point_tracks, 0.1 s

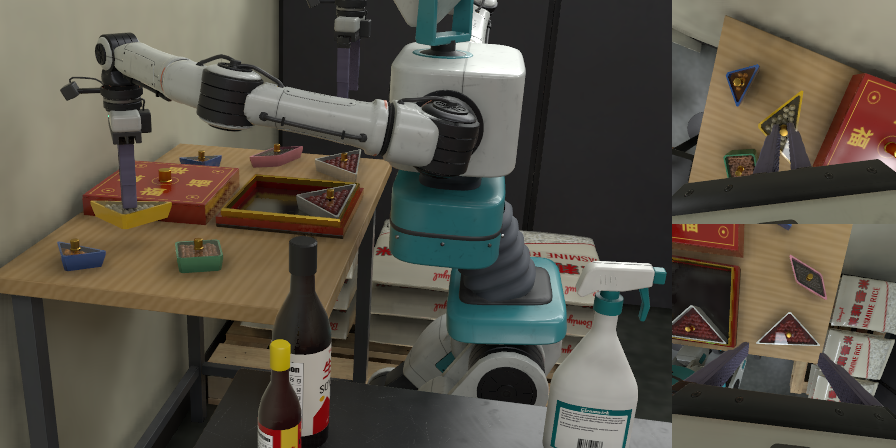R 27 -303 1819, -3 93 36, 18 -35 92, 128. L -368 -45 1426, -3 93 36, -31 -35 88, 14. Base. Camera 562, 3 -93 -36
0: (348.7, 35.8, 1.777)
1: (341.1, 96.1, 1.751)
2: (352.1, 83.6, 1.888)
10: (123.7, 132.3, 1.383)
11: (127.3, 194.9, 1.441)
12: (128.9, 201.0, 1.411)
base: (0.000, 0.000, 0.000)

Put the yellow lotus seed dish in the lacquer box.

0: (348.8, 35.8, 1.777)
1: (341.2, 96.2, 1.751)
2: (352.2, 83.6, 1.888)
10: (130.3, 122.5, 1.384)
11: (134.5, 186.7, 1.436)
12: (134.8, 190.3, 1.418)
